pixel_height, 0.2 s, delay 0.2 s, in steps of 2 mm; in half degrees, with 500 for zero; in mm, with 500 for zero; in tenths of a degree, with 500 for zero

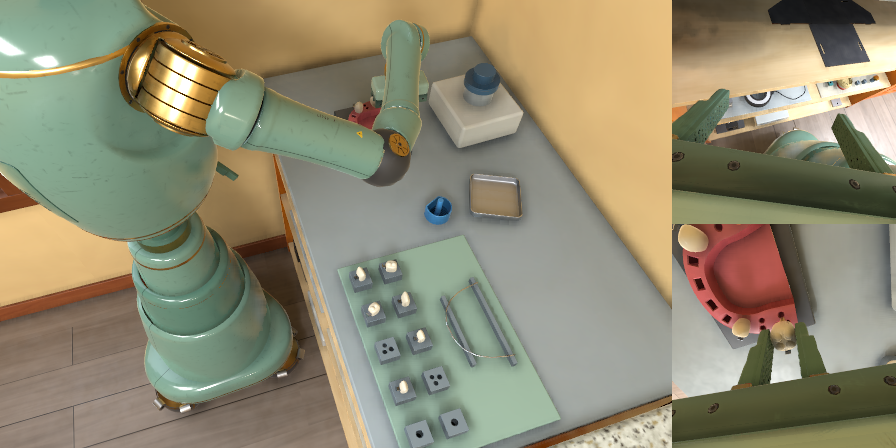R 128 817 821, 0 100 0, 98 0 19, 24. L -253 983 859, 73 65 -19, -16 -11 -98, 110. Base. Camera 1787, 0 83 56, 100 1 0

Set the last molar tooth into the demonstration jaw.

R393125480500500500476 B500500500
